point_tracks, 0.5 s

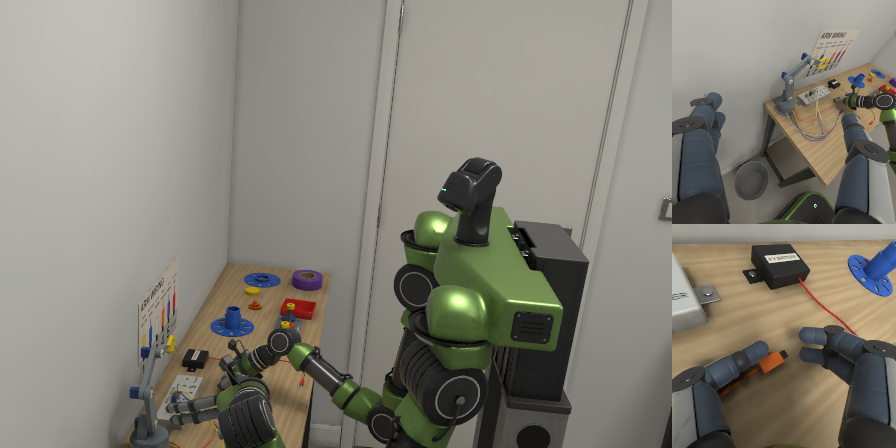R -302 418 2008, -57 31 76, 54 -55 64, 29, tips 0 -24 129, 12 23 131, -12 22 131. L -240 321 1344, -67 12 74, 68 -30 66, 126, tips 0 75 145, 12 -74 147, -12 -74 147. Base. Camera 1046, 9 -95 -30
0: (247.9, 365.2, 1.917)
1: (221.6, 378.2, 1.992)
2: (232.8, 366.2, 2.024)
3: (0.000, -0.024, 0.129)
4: (0.012, 0.023, 0.131)
5: (-0.012, 0.022, 0.131)
10: (243.4, 398.1, 1.255)
11: (237.1, 376.7, 1.392)
12: (174.4, 412.5, 1.295)
13: (0.000, 0.075, 0.145)
14: (0.012, -0.074, 0.147)
15: (-0.012, -0.074, 0.147)
base: (0.000, 0.000, 0.000)

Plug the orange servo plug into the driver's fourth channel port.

0: (247.7, 365.0, 1.898)
1: (230.1, 372.8, 1.994)
2: (236.4, 367.8, 2.006)
3: (0.000, -0.006, 0.120)
4: (0.012, 0.009, 0.126)
5: (-0.012, 0.008, 0.125)
10: (243.5, 398.1, 1.255)
11: (237.1, 376.7, 1.392)
12: (174.5, 412.4, 1.295)
